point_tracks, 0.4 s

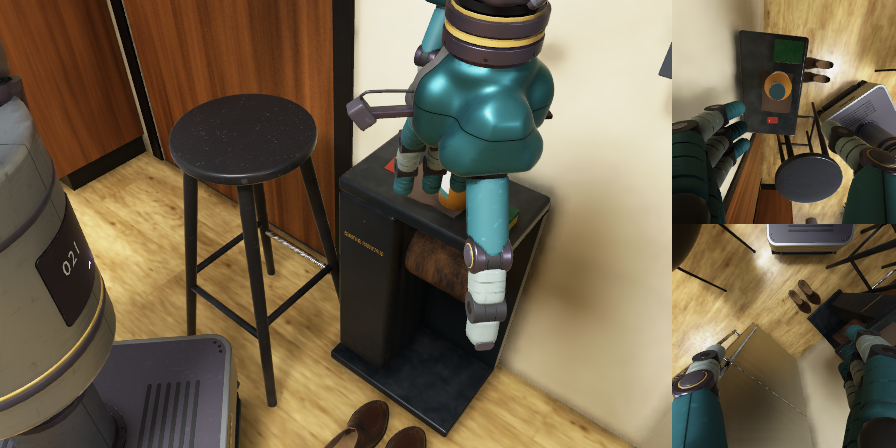R 134 18 644, 1 73 68, -9 -68 73, 202, tips 0 -119 232, 37 116 235, 0 116 235, -37 116 235. L 202 -264 1012, -1 74 68, -57 55 -61, 130, tips 0 81 232, 37 -77 235, 0 -77 235, -37 -77 235. Camera 781, -1 -73 -68
0: (469.3, 152.5, 0.562)
1: (480.1, 316.6, 0.563)
2: (432.3, 178.3, 0.725)
3: (0.000, -0.119, 0.232)
4: (0.037, 0.116, 0.235)
5: (0.000, 0.116, 0.235)
6: (-0.037, 0.116, 0.235)
10: (458.6, 8.5, 0.930)
11: (428.3, 92.4, 0.966)
12: (466.2, 59.4, 1.057)
13: (0.000, 0.081, 0.232)
14: (0.037, -0.077, 0.235)
15: (0.000, -0.077, 0.235)
16: (-0.037, -0.077, 0.235)

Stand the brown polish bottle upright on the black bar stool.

0: (469.5, 153.4, 0.562)
1: (480.1, 317.3, 0.563)
2: (432.4, 178.7, 0.725)
10: (485.2, 16.9, 0.922)
11: (451.6, 100.6, 0.961)
12: (494.0, 67.5, 1.046)
14: (0.037, -0.078, 0.235)
15: (0.000, -0.078, 0.235)
16: (-0.037, -0.078, 0.235)
